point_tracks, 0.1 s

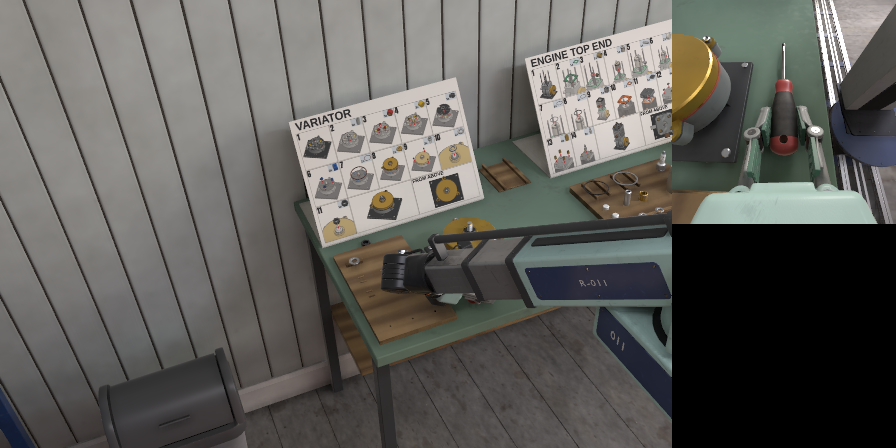R 309 139 1574, 82 19 54, 37 54 -75, 31. Base. Camera 1120, -11 -78 -62
0: (440.3, 281.2, 1.509)
1: (476.8, 282.4, 1.593)
2: (489.6, 297.4, 1.554)
base: (0.000, 0.000, 0.000)

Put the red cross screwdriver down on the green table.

0: (440.6, 281.1, 1.509)
1: (475.0, 280.6, 1.599)
2: (491.5, 300.0, 1.549)
